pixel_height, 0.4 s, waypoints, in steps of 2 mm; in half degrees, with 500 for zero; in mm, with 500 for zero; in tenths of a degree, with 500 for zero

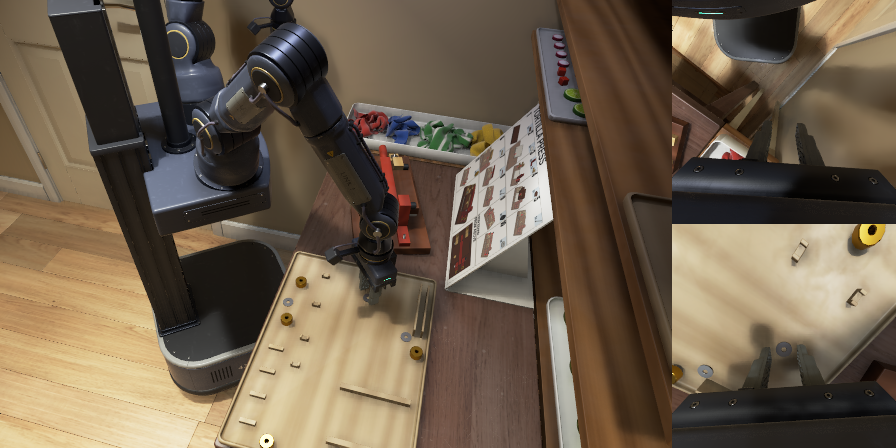R 98 813 627, 0 100 0, -42 0 91, 32. L -124 663 1303, 0 100 0, -40 0 92, 30. Base. Camera 1601, 2 70 71, 100 -3 0

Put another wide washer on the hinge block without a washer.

R367295388501500500500 L285071469 B500500500
